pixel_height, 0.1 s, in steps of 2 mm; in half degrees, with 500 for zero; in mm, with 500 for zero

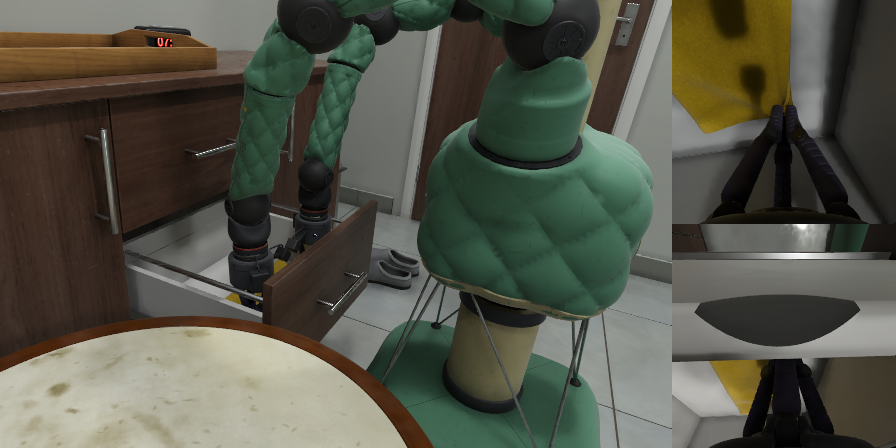R -13 547 965, 2 100 0, 99 -2 12, 5. L -114 547 757, 7 100 -3, 99 -7 -9, 5. Camera 912, 3 40 92, 100 -9 0

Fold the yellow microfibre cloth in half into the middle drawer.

R310272183500500500520 L254321182500500500520
